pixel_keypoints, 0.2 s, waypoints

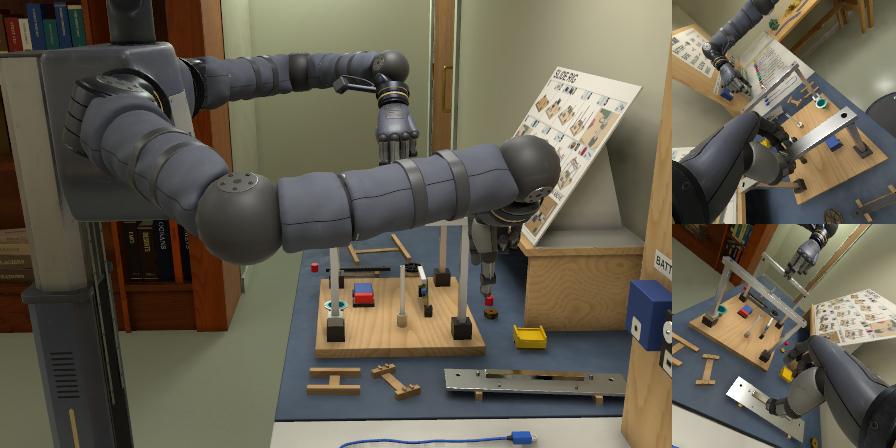R 199 64 897, 3 89 46, 1 -46 89, 41, tips 15 8 125, 15 86 126, 6 43 74, -10 40 66, -22 39 59. L 102 -92 1252, 5 96 28, 2 -28 96, 15, tips 15 -31 124, 24 -61 125, 6 -61 126, -10 -43 56, -22 -42 51. Base. Camera 1362, -2 -95 -30

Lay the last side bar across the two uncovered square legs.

R650450500647585502639552498t500500500i500500500m500500500r500500500l501500500 L550336500551427495553430506t502483495i498508497m500508496r500500500l501501501 B500500500
